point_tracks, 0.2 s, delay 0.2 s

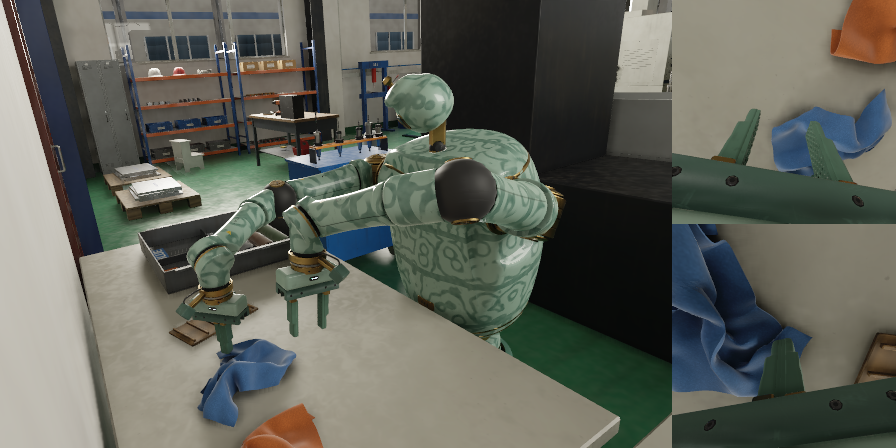R -238 266 961, 7 94 33, -95 -4 31, 0. L -54 195 853, -1 96 28, -85 14 -51, 50. Base. Camera 570, -7 -94 -32
0: (216.9, 296.4, 0.922)
1: (229.7, 346.0, 0.958)
2: (221.7, 344.9, 0.964)
10: (306.7, 266.2, 0.820)
11: (290.8, 328.9, 0.836)
12: (322.9, 319.7, 0.871)
base: (0.000, 0.000, 0.000)

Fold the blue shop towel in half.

0: (217.7, 293.0, 0.921)
1: (238.9, 343.5, 0.953)
2: (213.8, 341.4, 0.967)
10: (306.7, 266.2, 0.820)
11: (290.9, 329.0, 0.836)
12: (323.0, 319.8, 0.871)
